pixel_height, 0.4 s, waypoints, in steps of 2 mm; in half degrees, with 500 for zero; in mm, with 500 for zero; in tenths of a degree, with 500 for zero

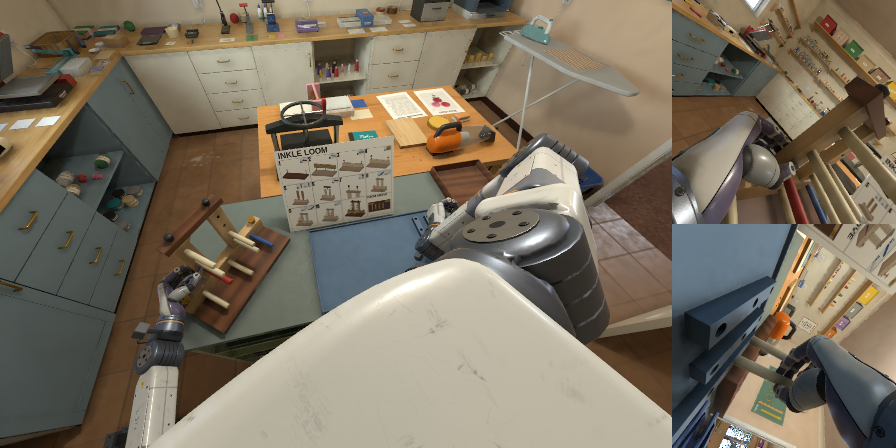R 418 653 495, 91 20 36, -37 0 93, 10, tips 15 37 123, 21 61 125, 4 62 125, -13 56 122, -28 58 109. L -404 615 265, 48 11 87, 87 2 -49, 16, tips 18 -32 124, 22 -63 127, 4 -63 126, -13 -63 122, -27 -59 108. Base. Camera 1610, 0 82 57, 100 0 0

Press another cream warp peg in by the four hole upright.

R453210483500500500490t503523491i499484494m500493497r500501500l500500500 L197269494501500496486t500472488i498522492m501509496r500506498l500500500 B500500500
